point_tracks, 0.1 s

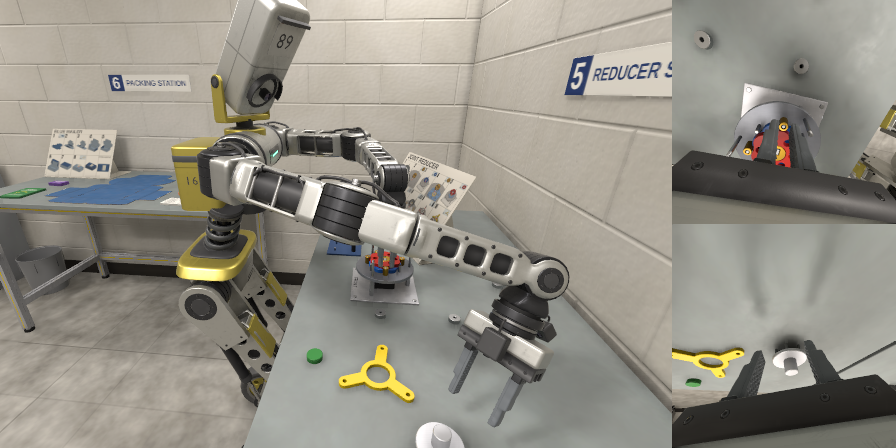R 209 264 485, -39 92 8, 58 31 -76, 56. L 123 92 792, 0 92 38, -100 -4 9, 16. Base. Camera 485, 1 -93 -38
0: (509.0, 328.0, 0.475)
1: (452.9, 382.0, 0.514)
2: (498.5, 418.6, 0.457)
10: (388.7, 214.6, 0.746)
11: (378.0, 260.1, 0.793)
12: (392.7, 260.8, 0.790)
base: (0.000, 0.000, 0.000)

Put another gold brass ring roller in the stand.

0: (509.0, 327.9, 0.475)
1: (452.9, 382.0, 0.514)
2: (498.5, 418.6, 0.457)
10: (385.0, 198.2, 0.760)
11: (374.8, 243.7, 0.808)
12: (389.2, 244.7, 0.803)
